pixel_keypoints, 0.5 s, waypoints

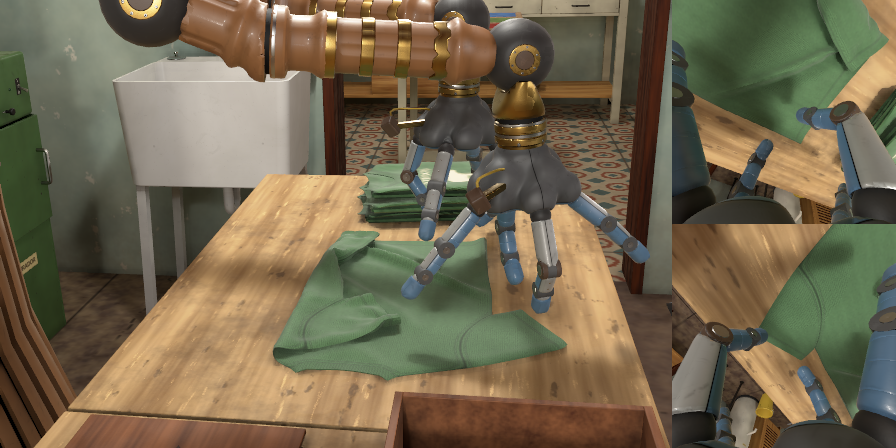R 236 75 1046, 11 94 32, -13 -31 94, 70, tips 0 -45 179, 146 0 158, 0 44 179, -146 0 157. L 182 -18 1280, 3 94 33, -92 -11 39, 55, tips 0 38 179, 146 0 157, 0 -37 179, -146 0 157. Camera 500, -3 -94 -34

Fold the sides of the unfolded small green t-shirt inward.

R681447502701605501665566503t500500500i500500500r500500500 L629374499602485502652494497t500499500i500500501m500500500r500500500
